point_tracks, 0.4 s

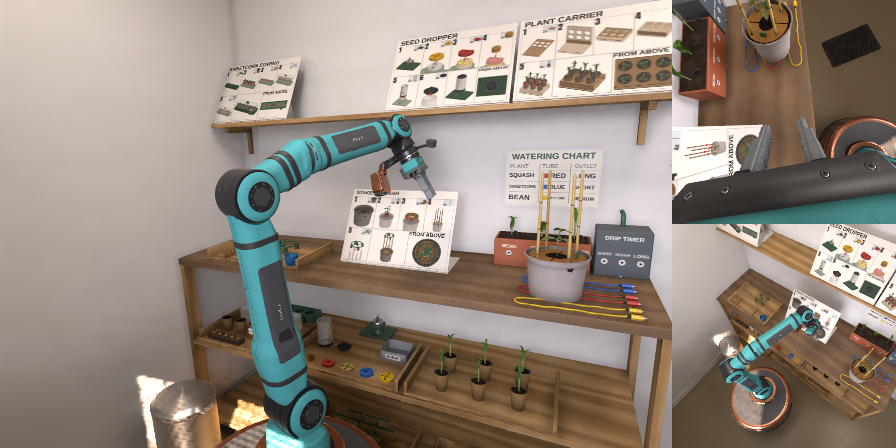R 293 -93 1294, 50 86 2, -37 23 -90, 35. Base. Camera 501, -5 -98 -22
0: (410.2, 159.4, 1.293)
1: (431.0, 191.5, 1.319)
2: (428.1, 194.5, 1.269)
base: (0.000, 0.000, 0.000)

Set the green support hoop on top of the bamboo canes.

0: (382.1, 153.8, 1.341)
1: (395.2, 188.2, 1.379)
2: (390.4, 190.9, 1.329)
